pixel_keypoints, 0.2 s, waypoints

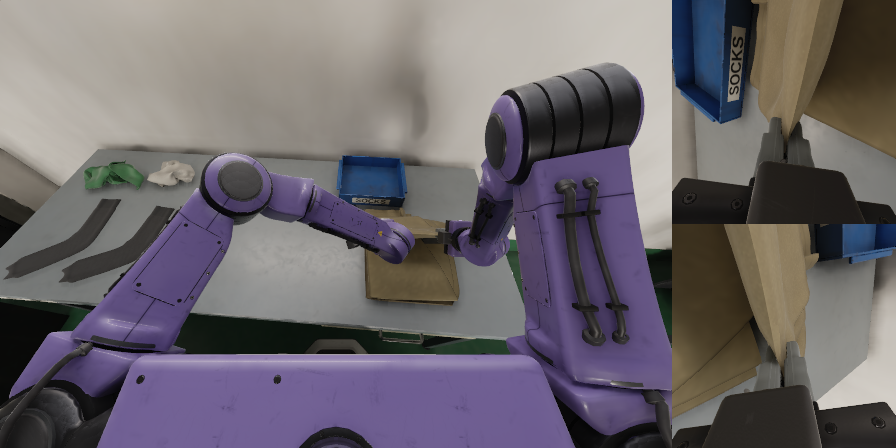R 332 30 707, 1 -8 100, 2 -100 -8, 7. L 130 26 709, 1 -8 100, -2 100 8, 7. Base. Head 0 57. Camera 1541, 0 -54 -84

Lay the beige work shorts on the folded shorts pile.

R624541495603533496604525497 L546539496539531496539522497 B500500501
